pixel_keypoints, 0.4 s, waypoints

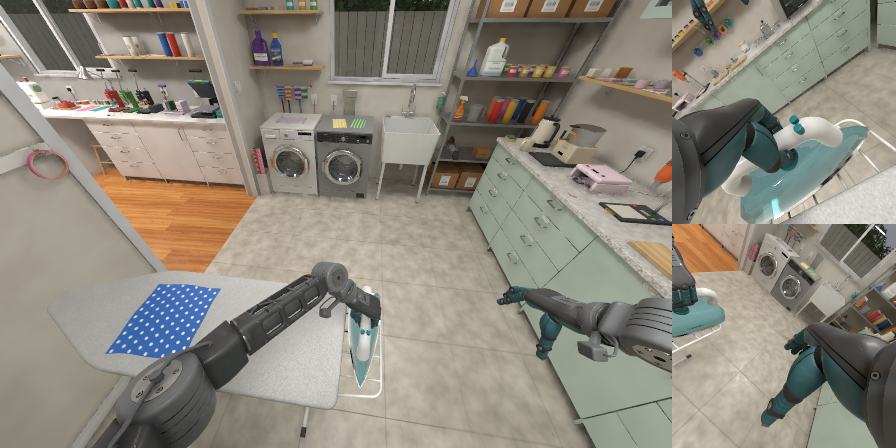R 411 224 497, 0 75 66, -10 -66 75, 96, tips 15 -12 123, 21 106 124, 4 106 125, -13 107 122. L 86 299 674, 1 76 66, -99 -9 12, 0, tips 15 -38 122, 21 -56 124, 4 -51 123, -12 -56 121. Base. Head -6 41. Camera 1665, 0 -75 -66

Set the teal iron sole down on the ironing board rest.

R718604501 L530621523525650520529651522t503468483i499523489m501506497r501507497 B500500500 E499500
